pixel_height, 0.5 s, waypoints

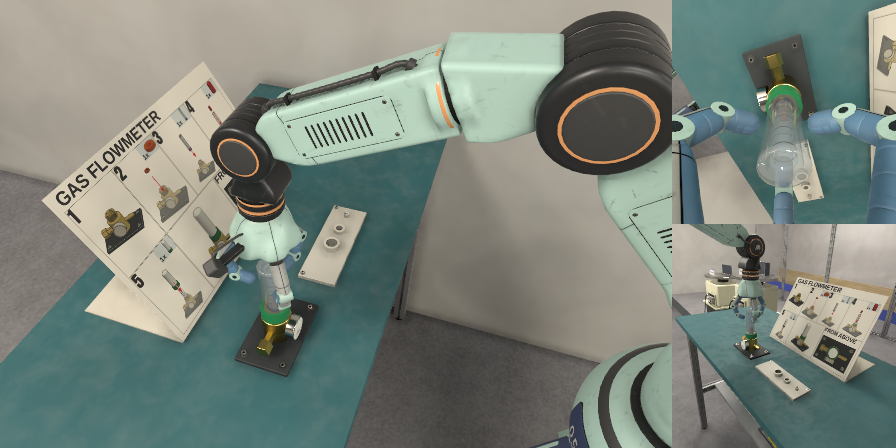R -94 575 472, 0 100 0, -41 0 91, 46, tips 0 -32 132, 27 15 132, -27 15 132. Camera 704, 0 69 72, 100 0 0

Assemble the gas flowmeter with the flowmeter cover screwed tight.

R271282128501387500499t500500500i500500500m500499500
